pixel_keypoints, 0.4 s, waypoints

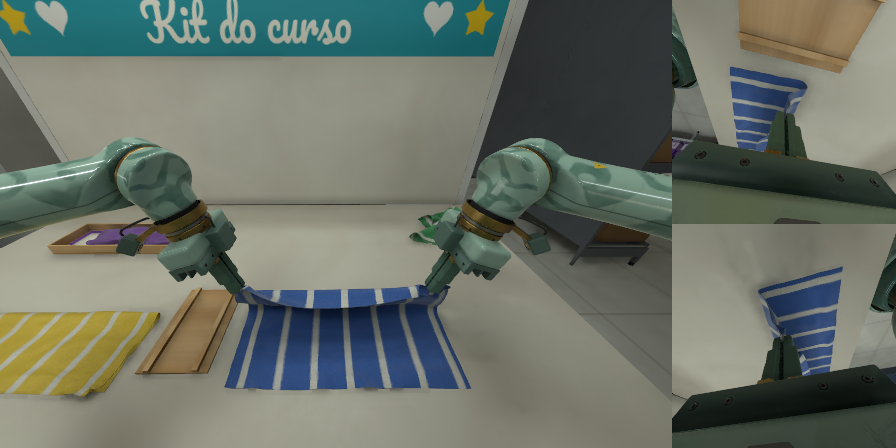R 173 104 399, -31 81 50, 0 53 -85, 2. L -176 105 395, 30 81 51, -1 -53 85, 2. Base. Head 0 32. Camera 1211, 0 -85 -52

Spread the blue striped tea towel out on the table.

R644539460598612463602624473 L352542464398615461394627471 B500500500
